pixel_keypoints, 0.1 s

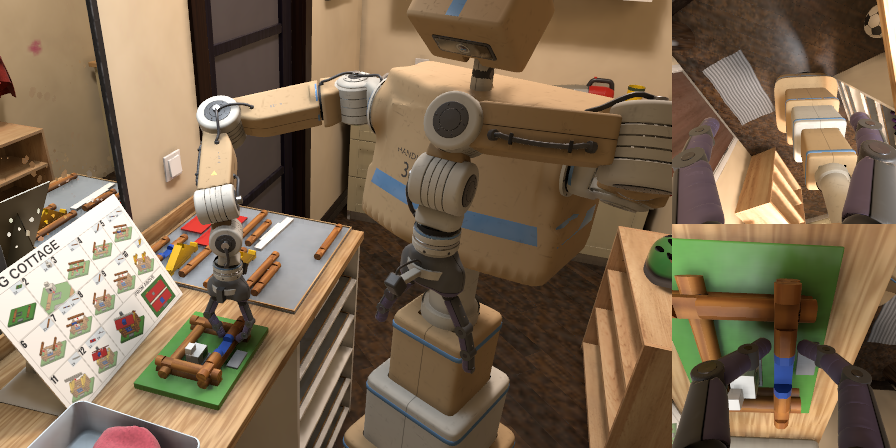R -230 238 1199, -5 91 41, 96 16 -24, 25, tips 0 -21 146, 0 21 146. L 122 158 774, -3 88 48, -72 -35 60, 126, tips 0 75 146, 0 -74 147. Base. Camera 841, 3 -88 -48

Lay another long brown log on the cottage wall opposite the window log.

R392591500384658500406665499t500499500i500501500 L595559500 B500500500
